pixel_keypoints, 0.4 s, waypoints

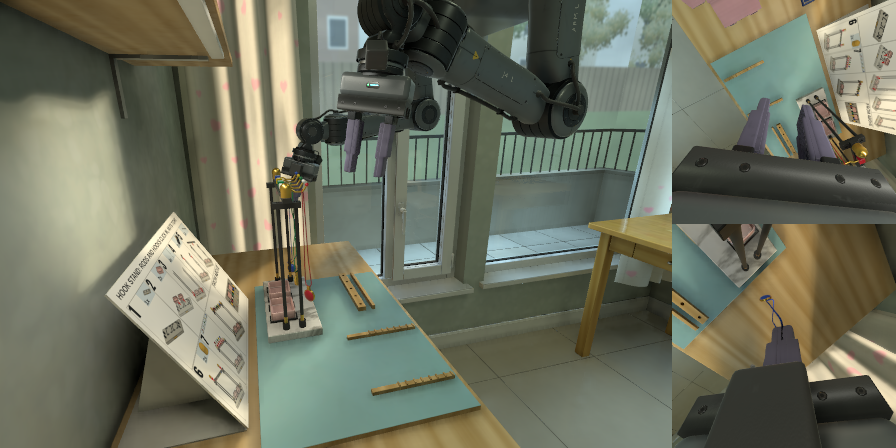R -128 -67 1007, -26 94 22, -94 -30 19, 0. L 43 -85 498, -14 96 25, -93 -21 31, 34. Base. Camera 472, -2 -95 -30

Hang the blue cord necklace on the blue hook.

R465379477458441475449436476 L542282501 B500500500
